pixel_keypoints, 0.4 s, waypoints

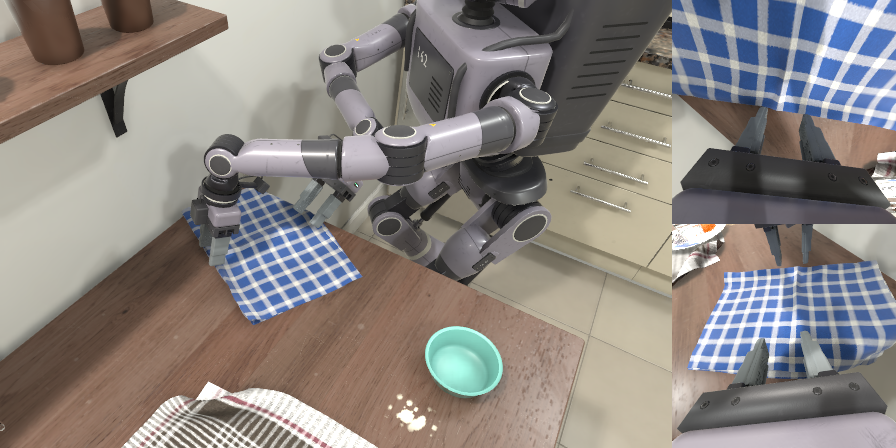R -57 -22 997, -63 78 2, -65 -54 53, 46. L -240 49 920, -26 78 56, 50 61 -62, 46. Camera 1486, 2 -71 -70

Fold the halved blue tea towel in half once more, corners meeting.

R507428516482506515462481514 L389474522387563521374531520
